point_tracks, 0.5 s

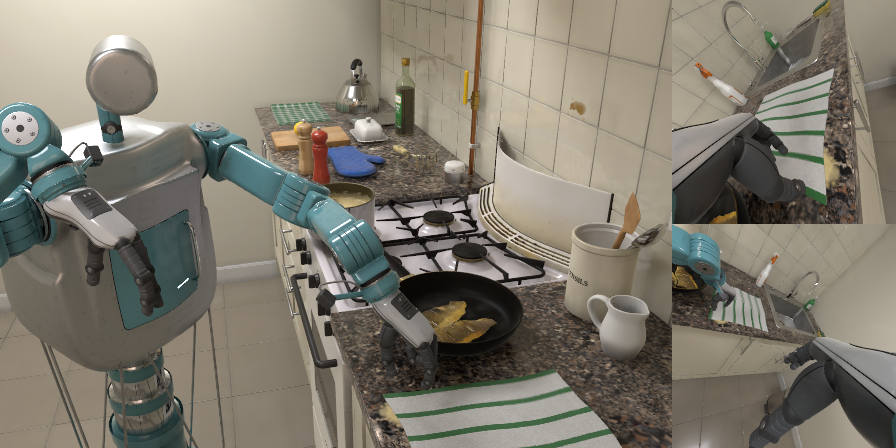R -277 84 796, 3 91 41, 84 20 -51, 96, tips 15 -12 123, 21 106 124, 4 106 125. L 115 240 975, 4 91 41, -82 -21 53, 28, tips 15 -17 125, 15 -76 126, 7 -44 74. Camera 1592, -3 -91 -41
0: (103.6, 202.2, 0.746)
1: (92.4, 276.8, 0.826)
2: (151.5, 299.9, 0.766)
3: (0.015, -0.012, 0.123)
4: (0.021, 0.106, 0.124)
5: (0.004, 0.106, 0.125)
10: (408.8, 310.1, 0.925)
11: (394.7, 369.7, 0.987)
12: (421.6, 380.0, 0.962)
13: (0.015, -0.017, 0.125)
14: (0.015, -0.076, 0.126)
15: (0.007, -0.044, 0.074)

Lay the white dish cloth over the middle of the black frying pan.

0: (103.7, 202.2, 0.746)
1: (92.5, 276.8, 0.825)
2: (151.6, 300.0, 0.766)
10: (411.2, 328.8, 0.936)
11: (397.3, 386.8, 0.997)
12: (423.6, 397.2, 0.972)
13: (0.015, -0.018, 0.125)
